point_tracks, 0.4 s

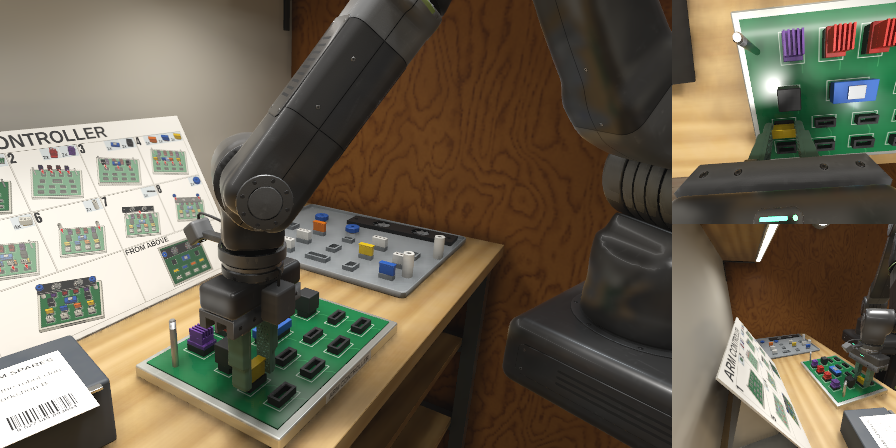R -92 163 549, -4 95 32, 52 -25 81, 30. Base. Camera 375, 4 -95 -32
0: (251.9, 270.4, 0.511)
1: (238.1, 379.4, 0.529)
2: (267.4, 357.4, 0.569)
base: (0.000, 0.000, 0.000)

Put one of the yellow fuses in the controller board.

0: (252.3, 269.7, 0.510)
1: (234.5, 381.8, 0.523)
2: (271.4, 354.2, 0.574)
